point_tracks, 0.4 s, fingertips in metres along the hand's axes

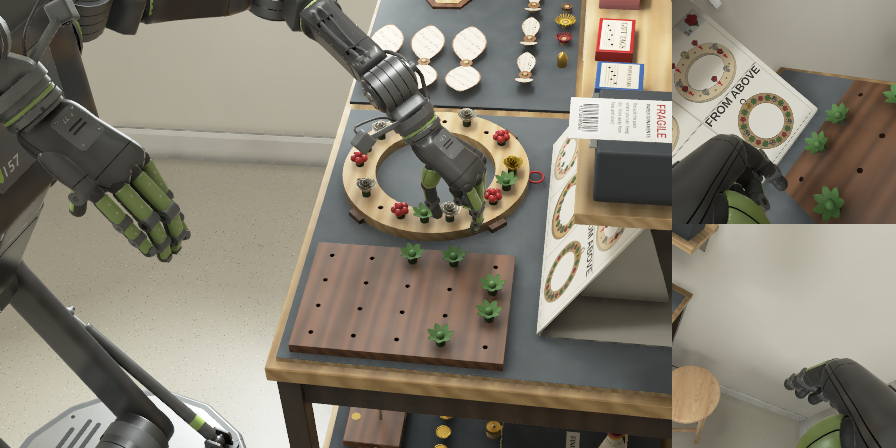R -204 -4 1092, 9 73 68, 90 23 -37, 96, tips 15 -12 123, 21 106 124, 4 106 125, -13 107 122, -28 104 102. L 176 -10 1640, 12 75 65, -81 -30 50, 30, tips 15 -15 125, 15 -78 126, 6 -43 74, -10 -40 66, -22 -39 60. Base. Camera 1217, -9 -73 -68
0: (96.8, 121.4, 1.010)
1: (77.3, 205.3, 1.113)
2: (176.2, 232.6, 1.070)
3 thumb: (0.015, -0.012, 0.123)
4 index: (0.021, 0.106, 0.124)
5 middle: (0.004, 0.106, 0.125)
6 ring: (-0.013, 0.107, 0.122)
7 little: (-0.028, 0.104, 0.102)
10: (450.2, 151.6, 1.562)
11: (440.1, 211.3, 1.653)
12: (469.8, 221.6, 1.628)
13 thumb: (0.015, -0.015, 0.125)
14 index: (0.015, -0.078, 0.126)
15 middle: (0.006, -0.043, 0.074)
16 ring: (-0.010, -0.040, 0.066)
17 little: (-0.022, -0.039, 0.060)
base: (0.000, 0.000, 0.000)

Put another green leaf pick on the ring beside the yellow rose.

0: (96.6, 121.8, 1.010)
1: (77.1, 205.6, 1.113)
2: (176.0, 233.0, 1.070)
10: (474.0, 196.9, 1.488)
11: (461.6, 257.7, 1.577)
12: (494.9, 266.8, 1.555)
13 thumb: (0.015, -0.016, 0.125)
16 ring: (-0.010, -0.040, 0.065)
17 little: (-0.021, -0.039, 0.060)
